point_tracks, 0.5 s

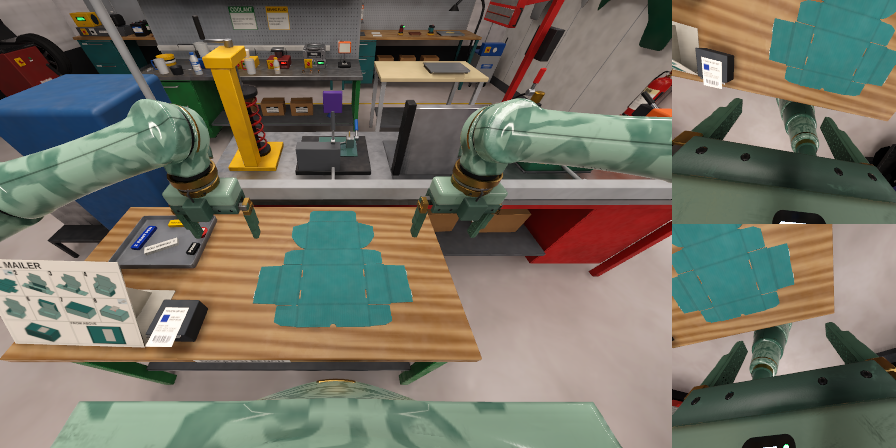R 224 13 468, 0 66 75, 100 0 0, 110. L -225 15 466, 1 66 75, 100 0 -1, 110. Base. Head 0 48. Camera 801, 0 -66 -75
0: (469.0, 183.3, 0.379)
1: (411.7, 229.3, 0.468)
2: (474.5, 229.5, 0.469)
10: (199.2, 184.3, 0.377)
11: (257.1, 230.4, 0.466)
12: (194.3, 230.5, 0.467)
base: (0.000, 0.000, 0.000)
head: (0.001, 0.843)

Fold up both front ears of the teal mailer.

0: (457.8, 203.5, 0.413)
1: (406.4, 242.7, 0.503)
2: (464.9, 242.9, 0.503)
10: (210.7, 204.6, 0.411)
11: (262.6, 244.0, 0.500)
12: (204.0, 244.0, 0.501)
